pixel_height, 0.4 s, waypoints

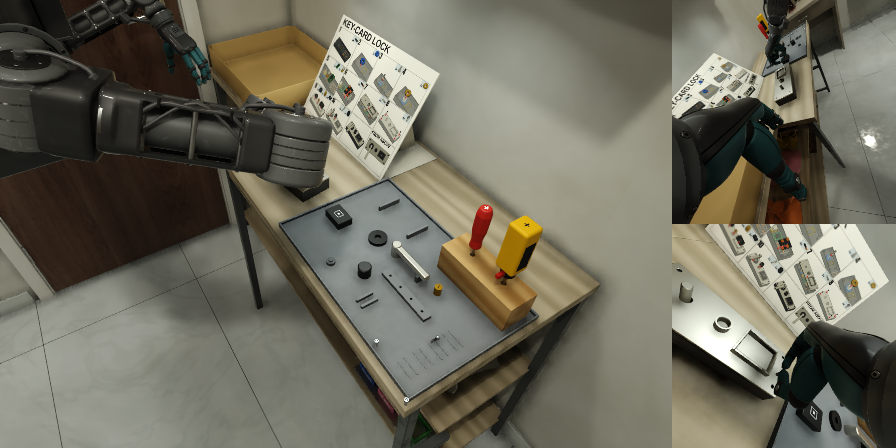R -77 718 887, 12 98 -14, 76 -1 65, 0, tips 18 35 106, 19 54 108, 6 43 68, -10 41 60. L -430 630 1225, 0 100 0, -84 0 55, 96, tips 15 12 123, 21 -106 124, 4 -106 125, -13 -107 122. Base. Camera 783, 0 71 71, 100 1 0

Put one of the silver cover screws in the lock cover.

R305174064500500500500t499502500i500498498m500500501r500500501 L185074153499500499500
